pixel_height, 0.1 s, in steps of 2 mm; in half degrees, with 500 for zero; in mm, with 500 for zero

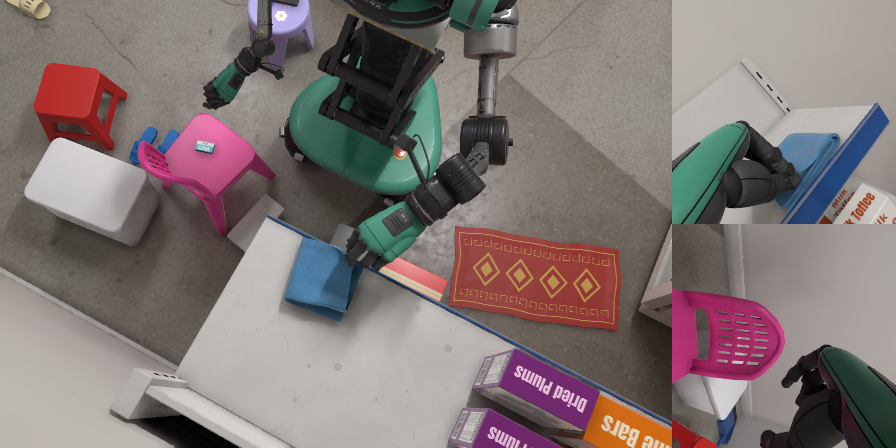R -333 1612 854, -77 61 17, -22 1 -98, 34, tips 15 13 125, 15 80 126, 7 43 74, -10 40 66, -21 39 60. L 50 1023 244, -39 88 -27, 73 47 50, 0, tips 14 -48 124, 23 -46 124, 6 -52 128, -10 -42 56, -22 -42 51. Camera 2189, 2 96 28, 100 -2 0

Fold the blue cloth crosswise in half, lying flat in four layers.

R209093289500500500501i500501500m500500500r500500500l500500500 L354252587t505466481i495515492m498522486r500500500l501501500
